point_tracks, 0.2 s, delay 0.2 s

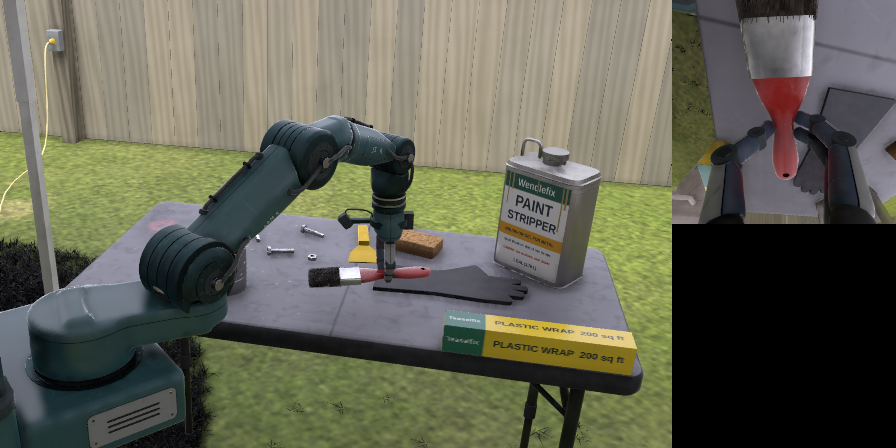R 94 86 1347, 1 91 41, -5 -41 91, 17, tips 0 -16 122, 10 16 123, -10 15 123. Camera 696, 4 -91 -40
0: (387.7, 209.8, 1.298)
1: (387.3, 275.0, 1.330)
2: (385.1, 265.5, 1.364)
3: (0.000, -0.016, 0.122)
4: (0.010, 0.016, 0.123)
5: (-0.010, 0.015, 0.123)

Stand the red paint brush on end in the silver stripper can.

0: (357.4, 185.9, 1.286)
1: (368.8, 249.1, 1.326)
2: (367.6, 243.6, 1.346)
3: (0.000, 0.004, 0.113)
4: (0.010, 0.001, 0.118)
5: (-0.010, -0.001, 0.117)
